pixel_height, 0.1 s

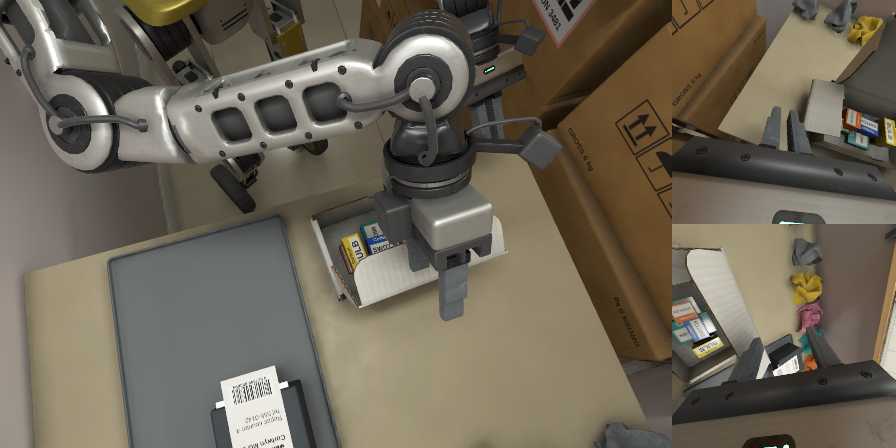R 101 382 49, 19 78 -59, 25 -62 -75, 60. L 240 522 281, 36 64 -68, -88 0 -47, 11. Base. Camera 642, 1 96 27, 100 -1 0

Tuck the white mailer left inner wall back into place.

R430284242501499500500 L493138121500500500500 B500500500
